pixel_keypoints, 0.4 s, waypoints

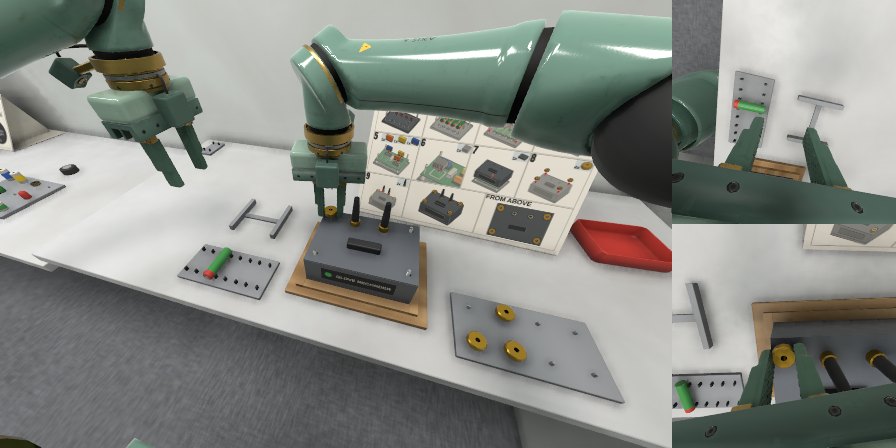R -10 -28 414, 0 71 70, 100 6 -6, 23. L -242 -88 365, 0 71 70, 27 -68 69, 45. Base. Camera 1186, 0 -71 -70

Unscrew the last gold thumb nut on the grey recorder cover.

R493384499485481479502471519 L307292499 B500500500
